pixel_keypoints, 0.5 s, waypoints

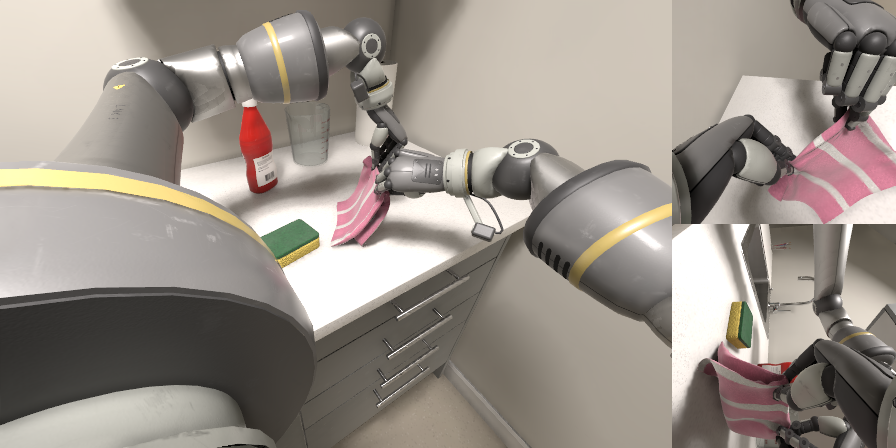R 80 -56 481, -33 9 94, -93 -19 -30, 0, tips 11 36 104, 14 46 106, 6 38 53, -9 36 47, -18 35 43. L 79 -110 547, -31 75 58, -95 -24 -19, 0, tips 10 -38 103, 19 -44 106, 3 -47 108, -10 -38 103, -23 -40 92. Camera 360, 0 -79 -61

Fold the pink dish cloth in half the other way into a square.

R627467573592488561582488568t510541469i511456464m500499500r500500500l501499501 L593364562572449562581450557t510460469i495529482m501518489r500499500l500500500
